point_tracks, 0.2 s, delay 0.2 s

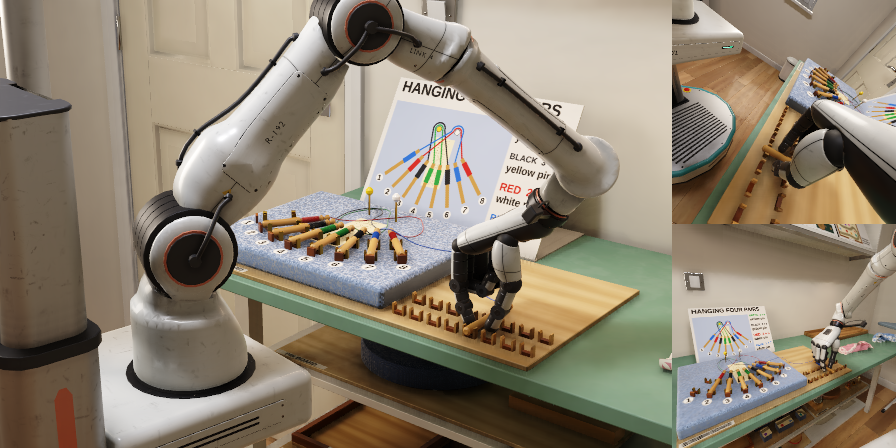R 223 144 1659, -6 97 25, -76 -21 61, 6, tips 21 47 176, 22 86 179, 9 62 106, -14 57 94, -30 55 85. Camera 713, 0 -94 -33
0: (487.3, 241.4, 1.629)
1: (486.8, 318.6, 1.651)
2: (472.5, 314.2, 1.667)
3: (0.021, 0.047, 0.176)
4: (0.022, 0.086, 0.179)
5: (0.009, 0.062, 0.106)
6: (-0.014, 0.057, 0.094)
7: (-0.030, 0.055, 0.085)

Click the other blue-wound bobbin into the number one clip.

0: (486.9, 240.8, 1.628)
1: (484.7, 317.6, 1.651)
2: (473.7, 314.3, 1.664)
3: (0.021, 0.056, 0.176)
4: (0.023, 0.076, 0.177)
5: (0.009, 0.062, 0.104)
6: (-0.014, 0.057, 0.093)
7: (-0.030, 0.055, 0.084)
